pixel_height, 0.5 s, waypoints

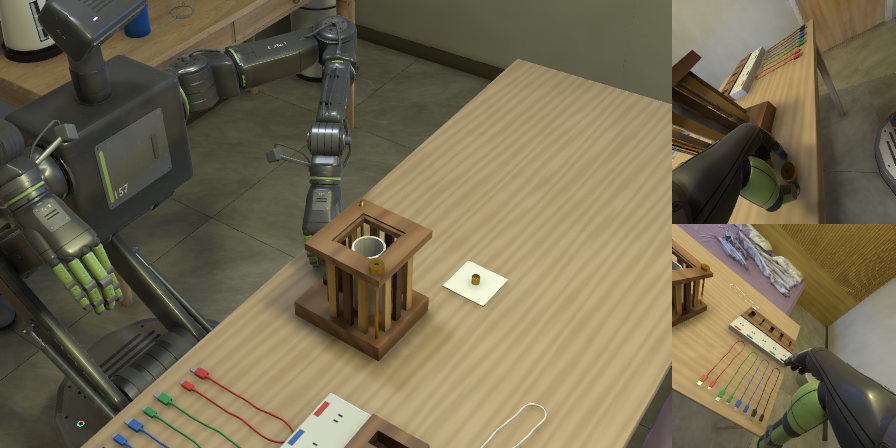R -378 821 880, 0 100 0, 80 0 -60, 96, tips 15 -12 123, 21 106 124, 4 106 125, -13 107 122, -28 104 102. L -70 1110 1253, 0 100 0, 11 0 99, 21, tips 15 -22 124, 15 -72 125, 6 -44 69, -10 -41 61, -21 -39 56. Base. Camera 1128, -2 64 77, 100 3 0

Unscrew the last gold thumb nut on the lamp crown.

L312237052500500500504t500503500i500497500m500501505r500500503l500500504 B500500500
